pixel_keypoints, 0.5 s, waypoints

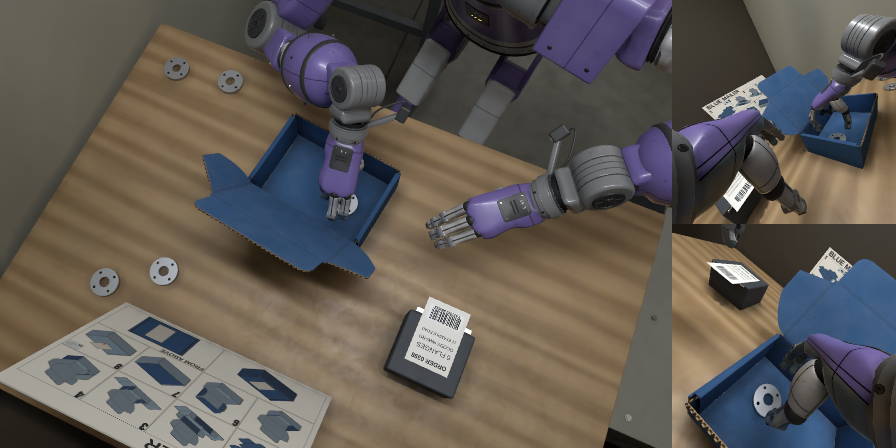R 18 -55 985, 1 31 95, -30 91 -29, 65, tips 15 7 124, 24 86 125, 6 87 126, -10 40 66. L 203 -9 866, -29 20 94, 90 -27 34, 89, tips 15 5 124, 21 -99 125, 4 -99 125, -13 -99 122. Base. Camera 1792, -1 -29 -96

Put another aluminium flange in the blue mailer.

R480369458491383465475448462t500499500i500502500m500500500r500500500 L665464500648479499596503501t500500500i500501500m500500500r500500500 B501500500
